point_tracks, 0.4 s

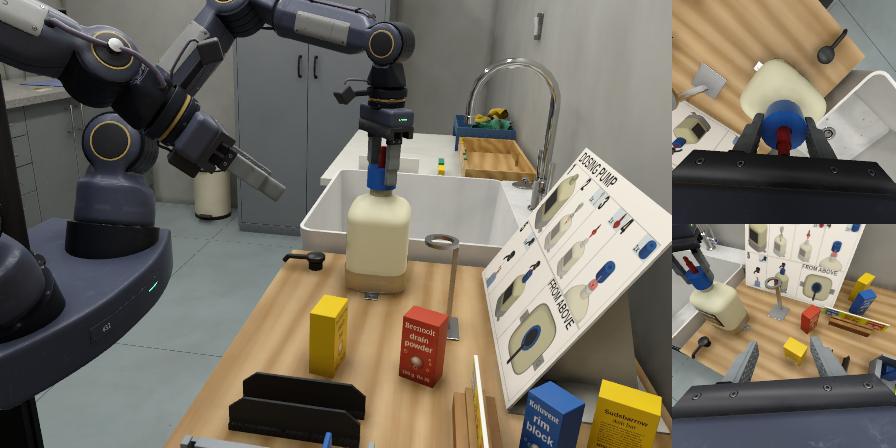R -87 -54 688, 73 51 46, 32 33 -89, 66. L 83 -89 987, -3 94 34, -43 -32 85, 50. Base. Camera 454, 3 -94 -34
0: (182.7, 123.5, 0.633)
1: (258.2, 171.5, 0.726)
2: (272.8, 189.4, 0.650)
10: (385.3, 105.6, 0.945)
11: (371.7, 168.7, 1.016)
12: (391.1, 178.3, 0.957)
base: (0.000, 0.000, 0.000)

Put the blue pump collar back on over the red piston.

0: (182.7, 123.6, 0.633)
1: (258.3, 171.5, 0.726)
2: (273.0, 189.5, 0.650)
10: (385.3, 107.2, 0.947)
11: (377.9, 170.5, 1.016)
12: (384.6, 179.3, 0.960)
